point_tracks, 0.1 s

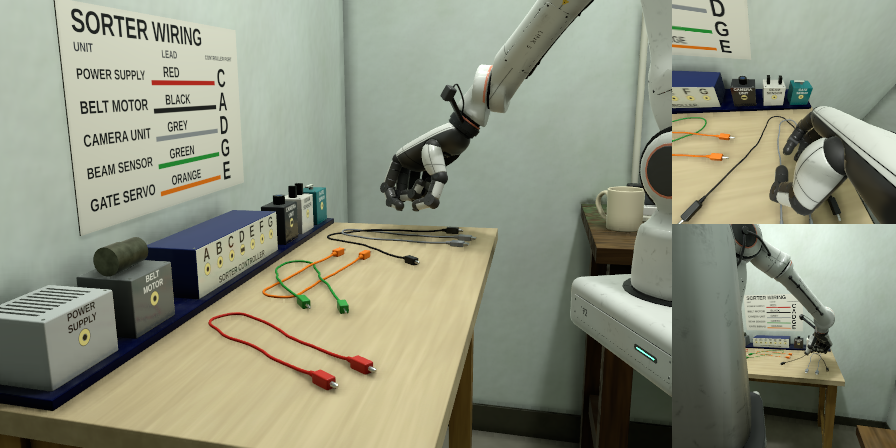R 144 -23 1279, -21 97 -16, -69 -3 72, 10, tips 24 44 154, 25 89 156, 9 61 105, -14 57 93, -30 56 85. Base. Camera 303, -3 -98 -20
0: (418.2, 154.4, 1.298)
1: (412.9, 211.5, 1.269)
2: (401.3, 211.2, 1.290)
3: (0.024, 0.044, 0.154)
4: (0.025, 0.089, 0.156)
5: (0.009, 0.061, 0.105)
6: (-0.014, 0.057, 0.093)
7: (-0.030, 0.056, 0.085)
base: (0.000, 0.000, 0.000)

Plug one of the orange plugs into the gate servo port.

0: (415.4, 153.7, 1.281)
1: (406.3, 211.4, 1.254)
2: (396.8, 211.0, 1.280)
